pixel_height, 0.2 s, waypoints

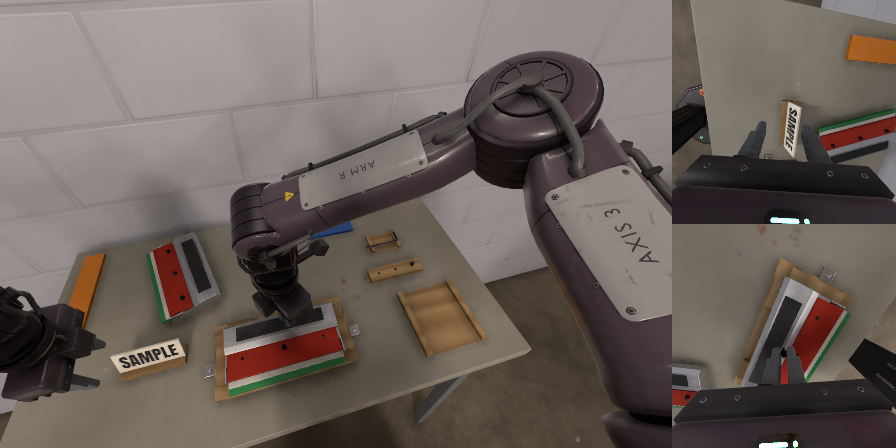R -93 534 270, 0 100 0, 71 0 -70, 8. L -396 504 172, -4 99 15, -28 -16 95, 50. Base. Camera 628, 0 72 70, 100 0 0

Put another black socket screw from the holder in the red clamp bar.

R267327093500468500492 L091363124 B500500500
